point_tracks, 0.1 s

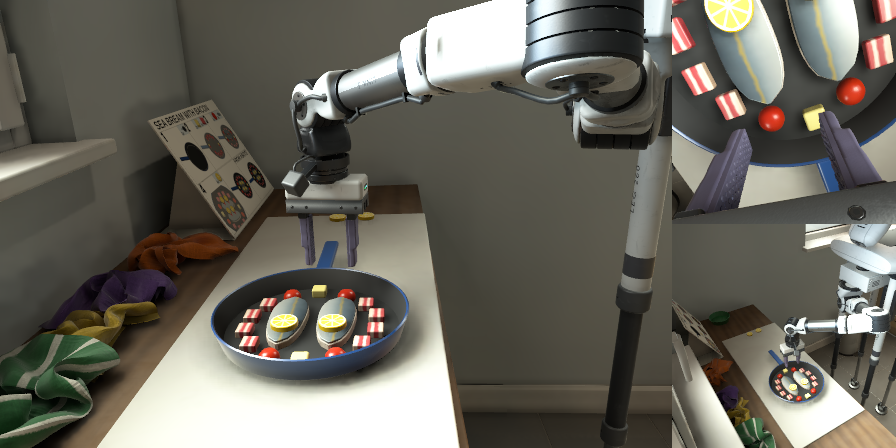R -7 48 805, 6 95 31, -97 -2 24, 53. Base. Camera 391, -6 -95 -31
0: (325.0, 176.5, 0.767)
1: (354.2, 256.2, 0.796)
2: (306.5, 254.5, 0.813)
base: (0.000, 0.000, 0.000)

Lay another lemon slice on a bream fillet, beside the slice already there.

0: (326.6, 161.8, 0.828)
1: (353.1, 237.1, 0.854)
2: (309.8, 234.5, 0.877)
